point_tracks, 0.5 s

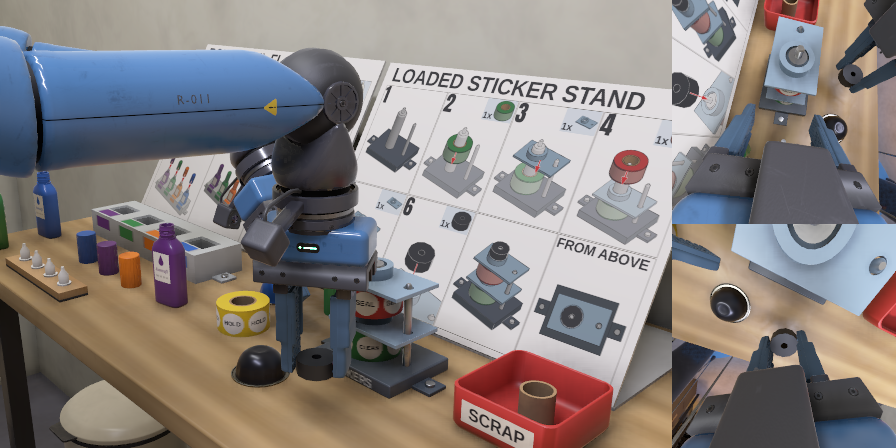R -17 114 664, 0 95 30, 98 7 -21, 34. L -9 59 796, 45 86 -25, -73 20 -65, 74. Camera 357, 0 -96 -29
0: (314.7, 222.6, 0.628)
1: (285.3, 351.6, 0.670)
2: (345.9, 358.0, 0.659)
10: (275.7, 182.8, 0.827)
11: (290.9, 291.7, 0.766)
12: (358.2, 269.4, 0.827)

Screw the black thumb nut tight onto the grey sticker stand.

0: (320.5, 164.8, 0.638)
1: (300.2, 305.0, 0.660)
2: (340.8, 291.7, 0.688)
10: (216.8, 133.8, 0.829)
11: (240.8, 237.4, 0.772)
12: (302.4, 216.7, 0.842)
